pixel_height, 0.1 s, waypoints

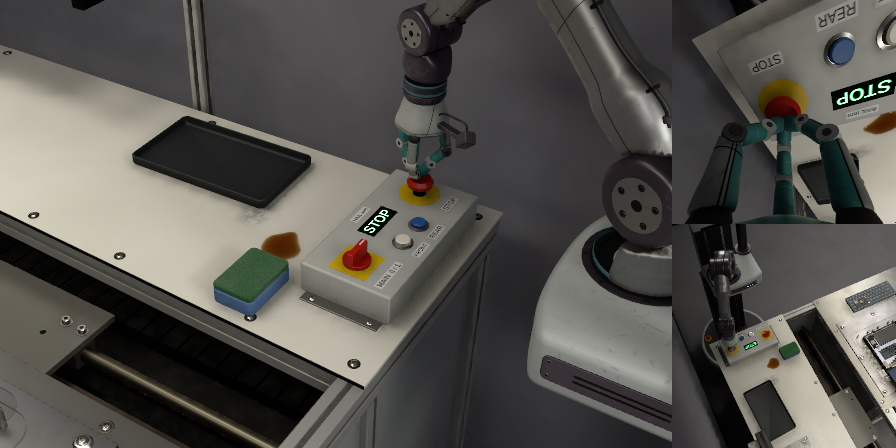R 126 748 1115, -1 100 1, -99 0 -14, 0, tips 0 -5 118, 4 2 119, -4 2 119. Camera 836, 1 60 80, 100 -1 0

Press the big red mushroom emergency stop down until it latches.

R417175080499500500504t500509494i484490487m516490487
